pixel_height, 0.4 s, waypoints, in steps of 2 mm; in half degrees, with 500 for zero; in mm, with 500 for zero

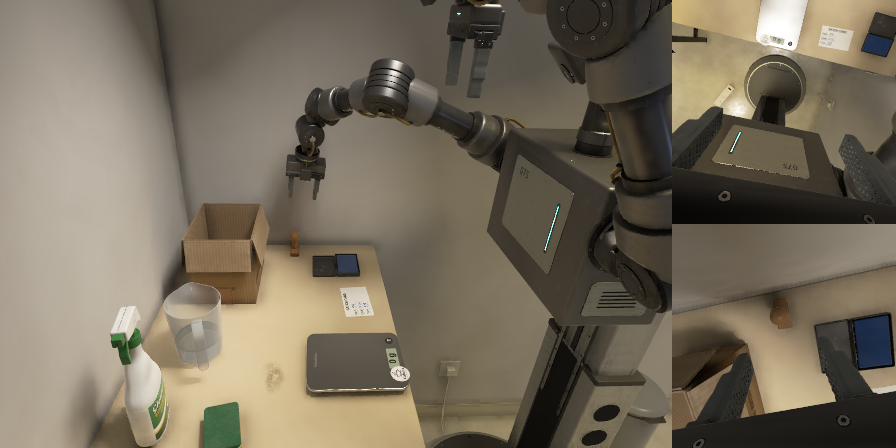R -86 502 1141, -11 98 19, 99 10 8, 61. L 221 110 738, 0 100 0, -5 0 100, 110. Camera 1623, 1 47 88, 100 -3 0

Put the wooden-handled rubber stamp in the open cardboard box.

R295227499516444493500 L461083756
